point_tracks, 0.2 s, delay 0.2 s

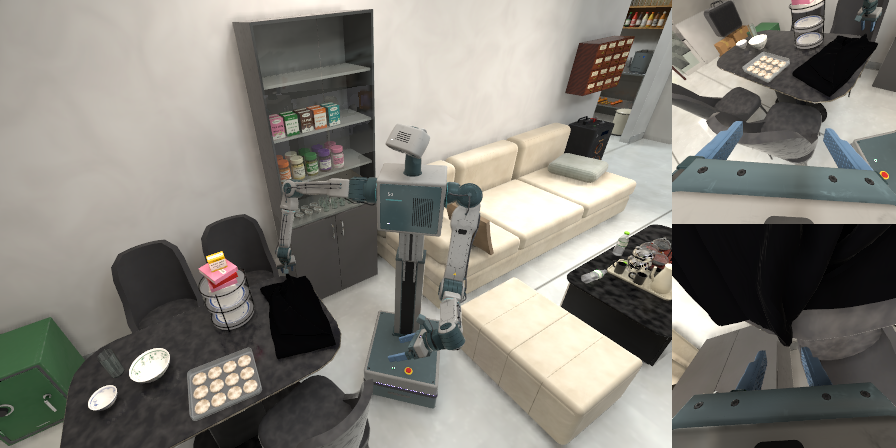R -296 278 2065, -2 57 82, -97 20 -17, 47. L 221 449 1224, -75 39 54, 47 -25 84, 110. Camera 2162, -8 -83 -55
0: (284.3, 259.1, 1.967)
1: (291.6, 267.5, 2.071)
2: (280.8, 269.9, 2.060)
10: (426.2, 340.8, 1.160)
11: (402.0, 338.0, 1.279)
12: (390.5, 358.4, 1.170)

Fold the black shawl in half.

0: (283.1, 258.9, 1.973)
1: (290.7, 267.1, 2.077)
2: (280.4, 271.3, 2.060)
10: (426.3, 340.9, 1.160)
11: (402.1, 338.0, 1.279)
12: (390.5, 358.4, 1.169)
